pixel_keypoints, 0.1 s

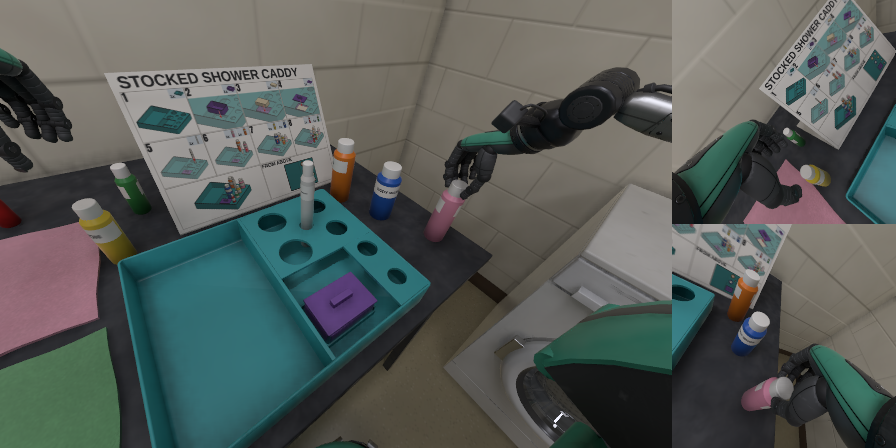R 245 -74 486, -10 73 68, -30 -67 68, 26, tips 15 26 124, 21 67 125, 4 67 125, -12 61 121, -28 63 109. L -364 -98 299, -10 73 68, 22 68 -70, 58, tips 15 -10 125, 21 -83 125, 3 -83 125, -12 -84 122, -27 -86 109. Base. Head -26 32. Camera 397, 10 -73 -68

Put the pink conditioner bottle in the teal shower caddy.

R652354499626450510615437489t501516496i499489497m500494498r500500500l500501500 L123190499181405494224359504t500501500m500500500r500500500 B500500500 E500500
